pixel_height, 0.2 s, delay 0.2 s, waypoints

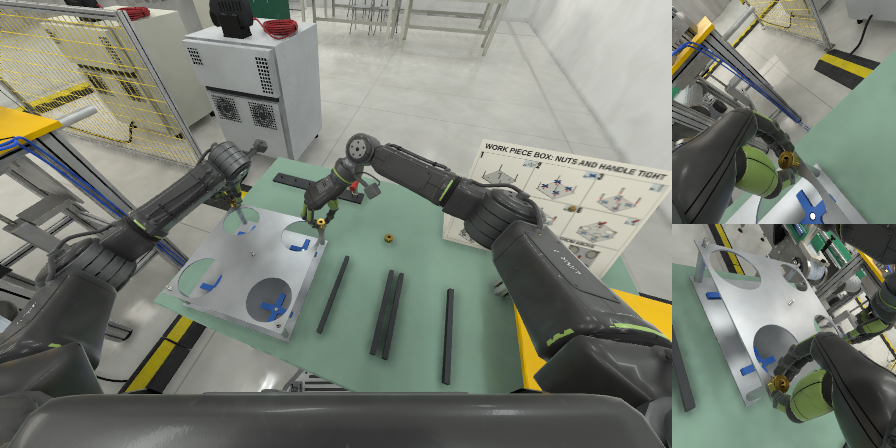R -39 480 386, -3 100 0, -95 -3 -32, 16, tips 15 32 124, 23 63 125, 6 64 125, -10 43 56, -22 42 51. L -302 481 465, 0 100 3, 85 2 -53, 16, tips 14 -32 124, 24 -62 125, 7 -64 125, -10 -43 56, -22 -41 51. Base. Head 0 52. Camera 591, 0 79 62, 100 0 0

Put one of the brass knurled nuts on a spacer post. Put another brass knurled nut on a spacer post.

R321221111499543499485t502517494i498490497m500494498r500500500l500500500 L233200109500548500485t502482494i498509497m499509497r500500501l501501501 B500500500
